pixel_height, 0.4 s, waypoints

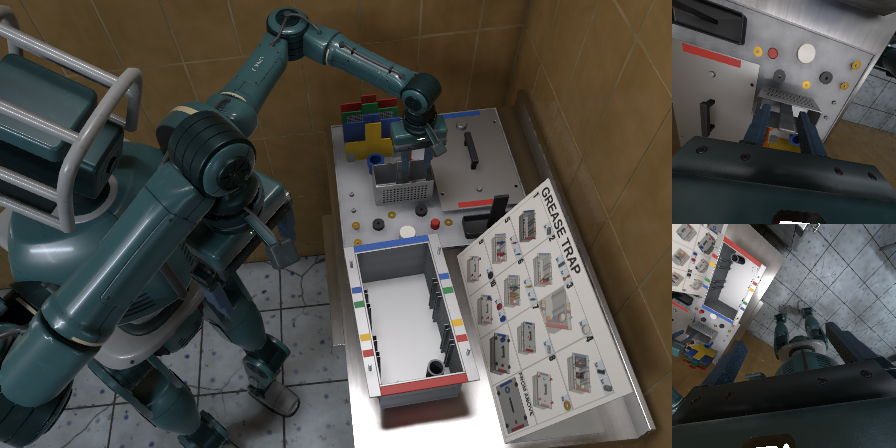R -138 581 336, 0 100 0, -58 0 -82, 110. L 110 969 813, 0 100 0, -99 0 -14, 37. Base. Camera 1144, -6 83 56, 100 7 0

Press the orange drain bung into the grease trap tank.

R256267562 L411134155500500500500 B500500500
